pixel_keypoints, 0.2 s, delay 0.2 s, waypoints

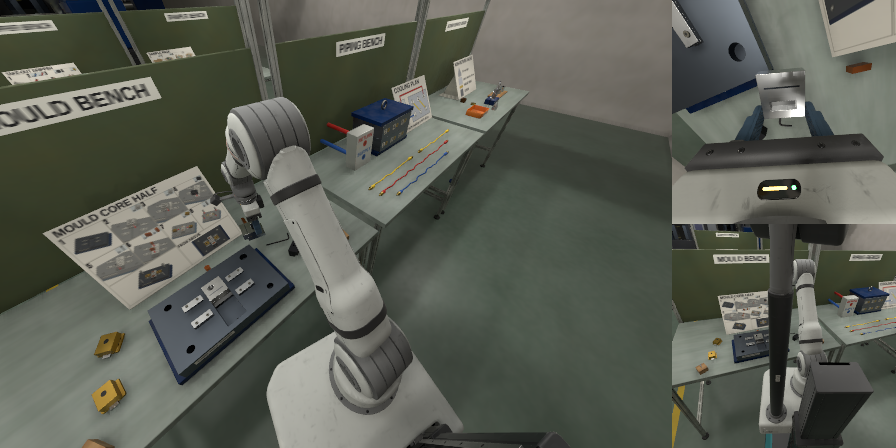R -290 3 809, -1 70 72, -50 -63 60, 58. Base. Head -29 47. Camera 714, 0 -68 -73

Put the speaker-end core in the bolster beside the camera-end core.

R402477421412529426413507430 B500500500 E500501
